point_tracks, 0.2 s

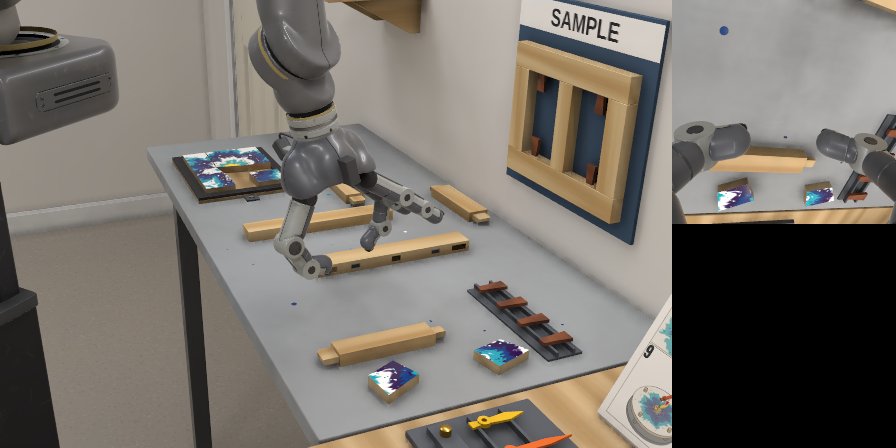R 15 43 1027, 22 87 44, 81 -42 42, 49, tips 0 -37 159, 30 122 159, 0 35 161, -30 125 157. Base. Camera 1355, 0 -92 -40
0: (325.3, 172.1, 0.974)
1: (324.8, 268.1, 1.012)
2: (367.7, 244.9, 1.041)
3: (0.000, -0.037, 0.159)
4: (0.030, 0.122, 0.159)
5: (0.000, 0.035, 0.161)
6: (-0.030, 0.125, 0.157)
base: (0.000, 0.000, 0.000)

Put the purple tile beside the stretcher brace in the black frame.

0: (332.9, 179.3, 0.953)
1: (329.5, 276.8, 0.992)
2: (372.9, 253.8, 1.022)
4: (0.030, 0.126, 0.156)
5: (0.000, 0.034, 0.161)
